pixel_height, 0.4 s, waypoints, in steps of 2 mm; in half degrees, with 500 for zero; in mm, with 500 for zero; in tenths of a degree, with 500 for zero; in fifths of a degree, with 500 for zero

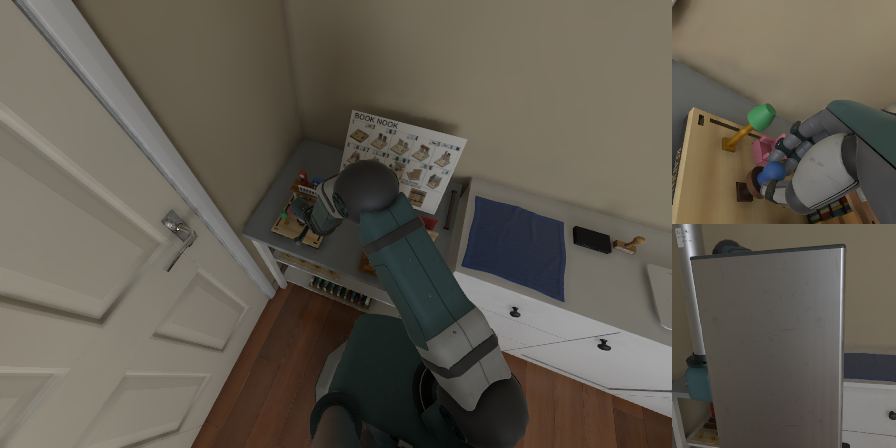R -128 813 508, -8 97 24, -56 -24 79, 16, tips 15 32 124, 24 63 125, 6 61 125. Base. Head 24 60. Camera 1653, 0 86 50, 100 0 0

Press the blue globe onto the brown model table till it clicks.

R300216419500500500519t500487500i500512500m500513501 B500500500 E500500
